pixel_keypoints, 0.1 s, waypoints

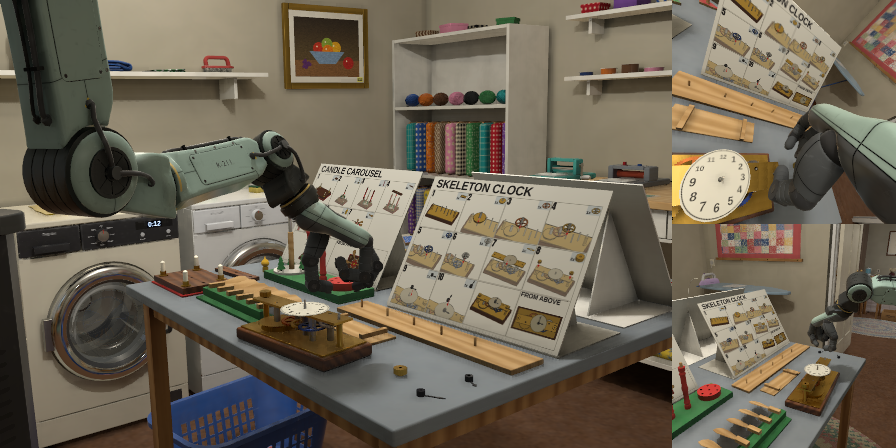R 11 116 1151, 2 99 15, 99 -4 16, 17, tips 22 31 129, 23 82 130, 8 52 89, -13 49 79. Base. Camera 415, -3 -99 -16

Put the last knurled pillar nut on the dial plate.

R528502468520613465537608473t500500500i500500500m500500500r500500500 B501500501
